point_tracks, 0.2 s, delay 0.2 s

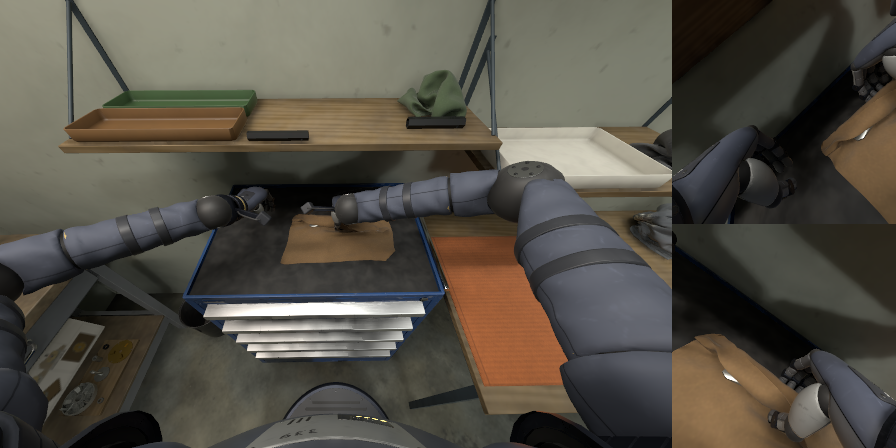R 3 -10 739, -7 57 82, -1 -82 57, 34, tips 15 21 124, 21 70 126, 4 68 125, -12 68 122, -29 71 110. L -209 -35 694, 8 41 91, -23 89 -38, 15, tips 15 -32 125, 21 -61 125, 4 -62 125, -13 -62 122, -28 -64 109. Base. Head 0 49. Camera 1526, 0 -66 -75
0: (339.0, 195.7, 0.641)
1: (336.0, 226.8, 0.724)
2: (335.7, 213.6, 0.754)
3: (0.015, 0.021, 0.124)
4: (0.021, 0.070, 0.126)
5: (0.004, 0.068, 0.125)
6: (-0.012, 0.068, 0.122)
7: (-0.029, 0.071, 0.110)
10: (251.3, 190.7, 0.585)
11: (265.5, 216.6, 0.688)
12: (269.4, 206.8, 0.701)
13: (0.015, -0.032, 0.125)
14: (0.021, -0.061, 0.125)
15: (0.004, -0.062, 0.125)
16: (-0.013, -0.062, 0.122)
17: (-0.028, -0.064, 0.109)
base: (0.000, 0.000, 0.000)
head: (0.001, 0.849)

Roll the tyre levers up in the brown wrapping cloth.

0: (337.8, 195.7, 0.639)
1: (336.0, 228.1, 0.720)
2: (335.8, 211.9, 0.757)
3: (0.015, 0.017, 0.124)
4: (0.021, 0.077, 0.125)
5: (0.004, 0.076, 0.125)
6: (-0.012, 0.076, 0.122)
7: (-0.027, 0.078, 0.109)
10: (251.3, 190.7, 0.586)
11: (265.5, 216.6, 0.688)
12: (269.4, 206.8, 0.701)
15: (0.004, -0.062, 0.126)
head: (0.001, 0.848)
